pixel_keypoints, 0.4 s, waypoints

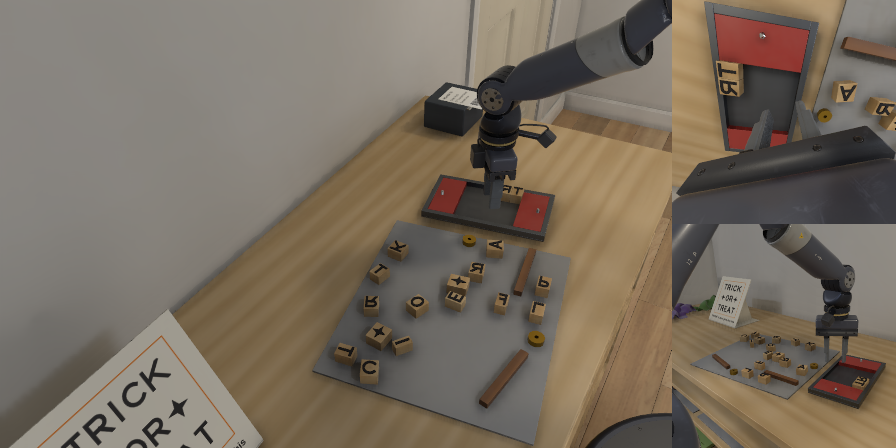R 305 -55 1118, 9 77 63, 2 63 -78, 35. Camera 1553, -7 -77 -63

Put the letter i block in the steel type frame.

R638420439624488444645513442
